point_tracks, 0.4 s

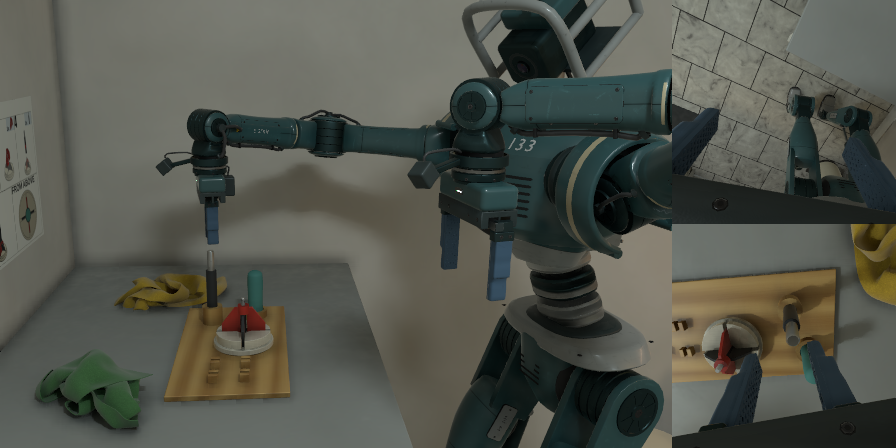R -239 20 1324, -1 97 25, -25 -24 94, 42. L 168 62 854, -1 97 25, -30 -24 92, 110. Base. Camera 1401, 1 -97 -25
0: (208.9, 172.1, 1.294)
1: (212.2, 237.7, 1.295)
2: (209.8, 229.5, 1.353)
10: (476.7, 178.0, 0.824)
11: (446.8, 257.7, 0.914)
12: (497.5, 290.4, 0.794)
base: (0.000, 0.000, 0.000)

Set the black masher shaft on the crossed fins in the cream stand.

0: (206.9, 177.4, 1.304)
1: (210.2, 242.5, 1.306)
2: (207.4, 234.0, 1.364)
10: (476.7, 178.1, 0.823)
11: (446.7, 257.8, 0.914)
12: (497.5, 290.5, 0.794)
